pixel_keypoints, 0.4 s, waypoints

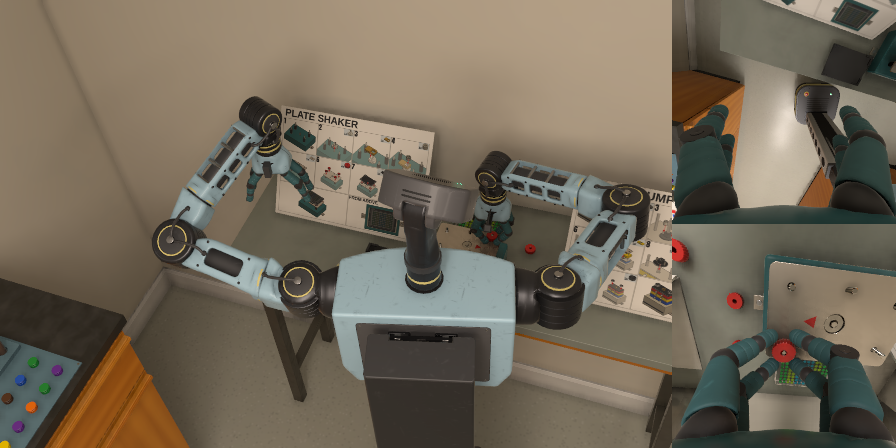R 379 25 1971, 12 65 75, -96 -12 26, 11, tips 19 -14 131, 19 13 131, -19 14 131, -19 -13 131. L -126 -74 1819, 12 66 74, 98 1 -18, 112, tips 19 66 131, 19 -66 131, -19 -66 131, -19 66 131. Base. Camera 1638, -12 -65 -75

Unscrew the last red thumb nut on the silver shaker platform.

R655464500658515501650514499t500505500i500496500m500495500r500505500 L433392500 B500500500
